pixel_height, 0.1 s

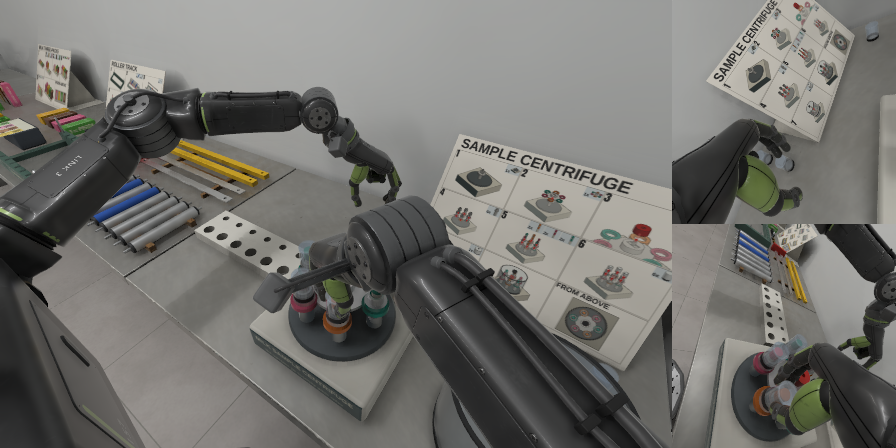R -12 366 287, 1 100 4, -42 -3 91, 22, tips 15 27 124, 24 62 125, 6 66 125, -10 43 56, -22 42 51. L 69 391 571, 0 100 0, -99 0 -14, 48, tips 15 -15 124, 24 -79 125, 6 -79 125, -10 -40 66, -22 -40 59. Base. Camera 550, -2 62 78, 100 3 0

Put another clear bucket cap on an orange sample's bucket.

R333300180500500500485t503530488i498486494m499483492r499500500l500500500 L372199159500500500499t500500500m500499500r500500499l500500500 B500500500
